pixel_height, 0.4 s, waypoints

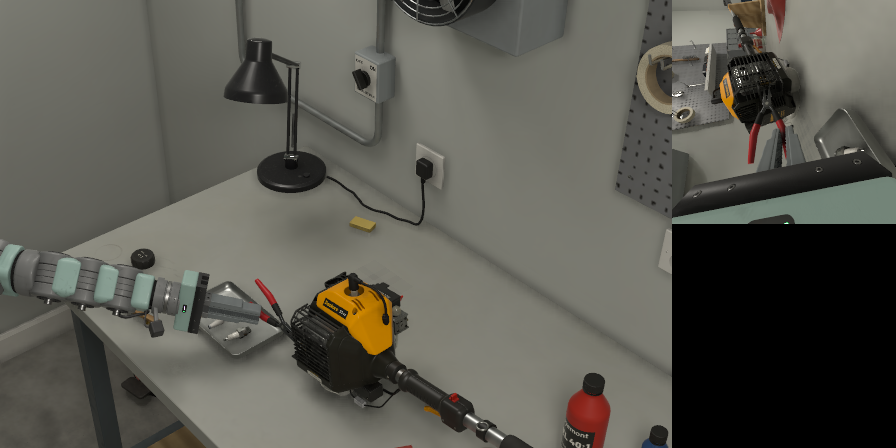R -163 1285 1494, 97 23 -3, -23 97 -7, 9. Base. Camera 1379, 0 58 81, 100 1 0

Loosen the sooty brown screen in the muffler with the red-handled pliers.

R253312097487499514491 B500500500
